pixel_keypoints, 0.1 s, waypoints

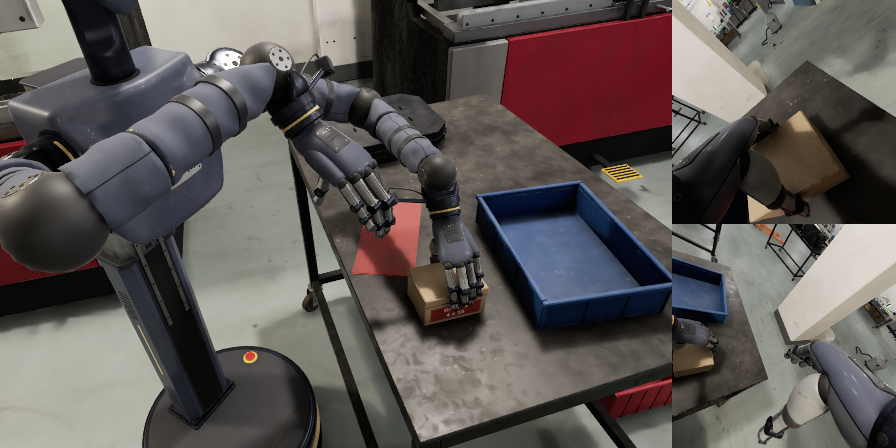R 23 -22 709, 8 79 61, 84 28 -46, 96, tips 15 -12 123, 21 106 124, 4 106 125, -13 107 122, -28 104 102. L 219 120 980, 8 79 61, -22 -59 78, 96, tips 15 10 123, 21 -106 123, 4 -102 125, -13 -102 122, -28 -105 101. Camera 1616, -8 -79 -61

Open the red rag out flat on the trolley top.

R508366500 L610518500597561495618614503t501468504i499523505m500504501r500505501l500499500
